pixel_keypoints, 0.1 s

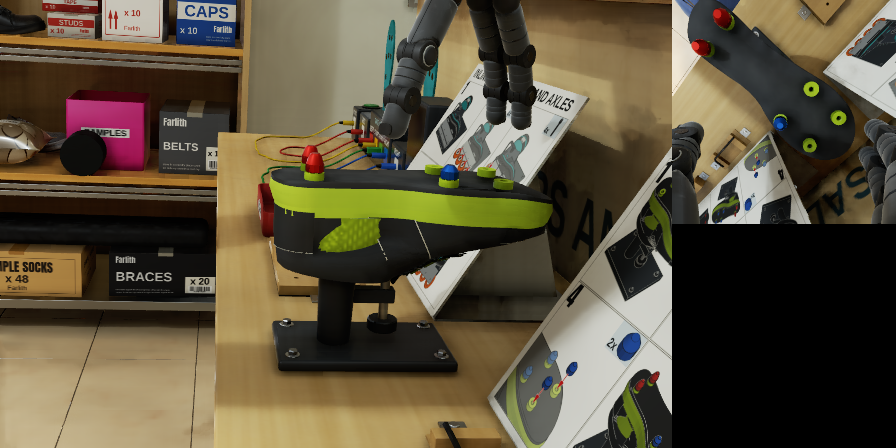R 116 -107 826, -8 96 26, 70 -13 71, 152, tips 0 -92 177, 15 90 178, -15 90 178. Base. Camera 359, 7 -96 -26

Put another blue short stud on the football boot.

R632141504571339506659324503t500512500i500487500m500488500 B500500500
